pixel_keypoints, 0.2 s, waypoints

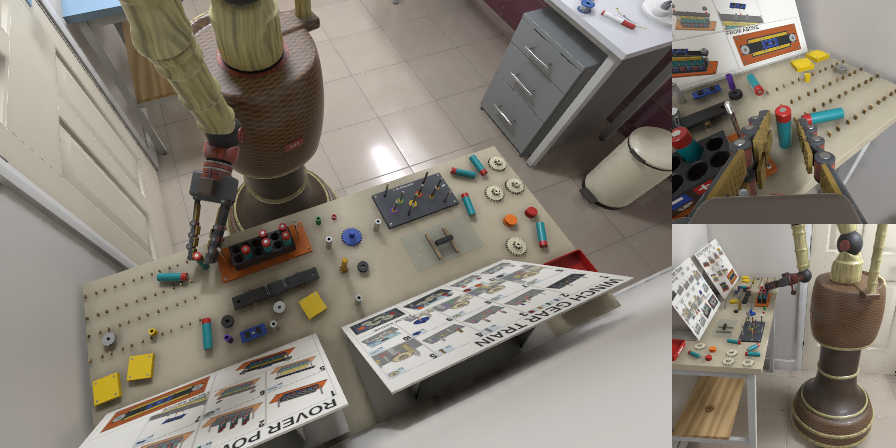R -299 64 790, -17 99 -4, -98 -16 8, 31. Base. Camera 774, 2 -48 -88

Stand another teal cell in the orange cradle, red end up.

R368461448375543488354537488 B500500500
